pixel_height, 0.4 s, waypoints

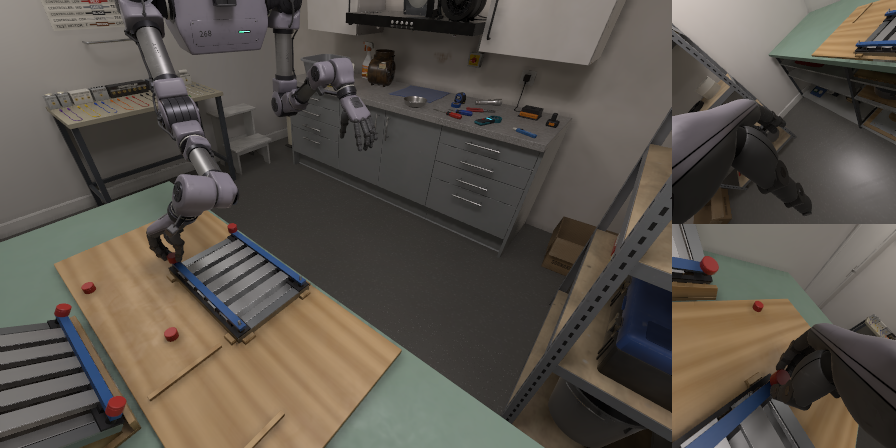R -406 563 613, 0 100 -1, -97 0 25, 18, tips 16 30 124, 22 64 125, 5 63 126, -12 43 56, -28 40 51. L 61 421 1035, 0 100 0, -55 0 83, 96, tips 15 12 123, 26 -105 124, 5 -106 125, -16 -106 122, -40 -102 103. Base. Camera 634, 1 60 80, 100 -2 0

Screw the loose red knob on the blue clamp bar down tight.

R172255071500480500503t500498500i500501500m500501500r500500500l500500500 L351140213t500500500 B499500500
